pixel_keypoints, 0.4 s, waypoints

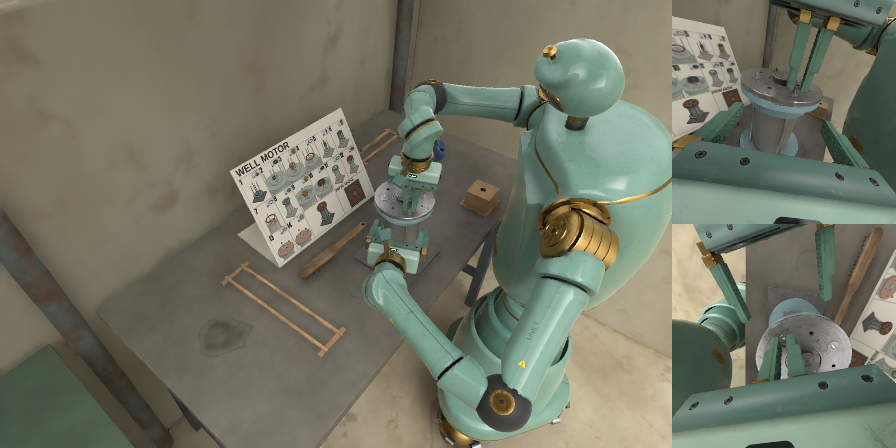R 177 -46 1052, 1 71 70, -95 -21 23, 9. L 154 14 1052, 27 -58 77, 96 19 -20, 108. Base. Camera 952, -1 -71 -70

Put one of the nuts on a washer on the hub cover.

R578410501575474497569466504 L554555500 B500500500
